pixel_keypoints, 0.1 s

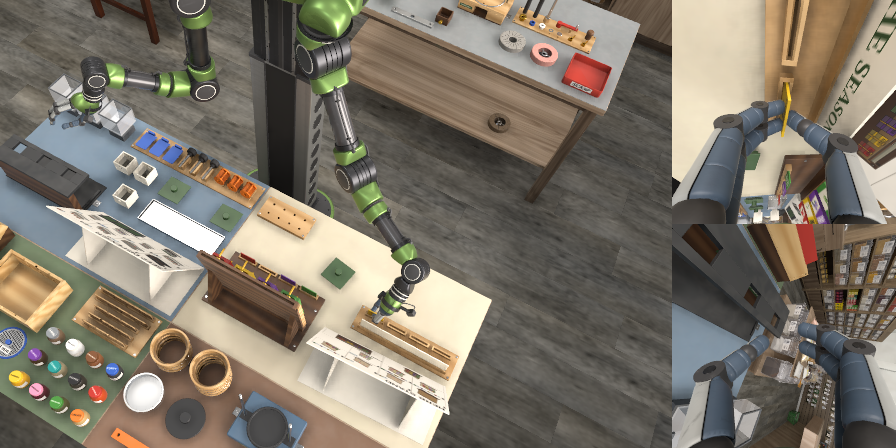R -894 -330 1879, -84 49 23, -40 -28 -87, 32, tips 0 -25 145, 12 23 146, -12 24 147. L 129 288 1868, -34 45 83, -43 70 -56, 0, tips 0 9 144, 12 -7 146, -12 -7 146. Base. Camera 2602, 8 -49 -87

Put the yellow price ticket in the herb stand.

R252317500232353502217341498t500500500i500500500m500500500 L555609489538633488541622491t500489495i500508496m500510496 B500500500
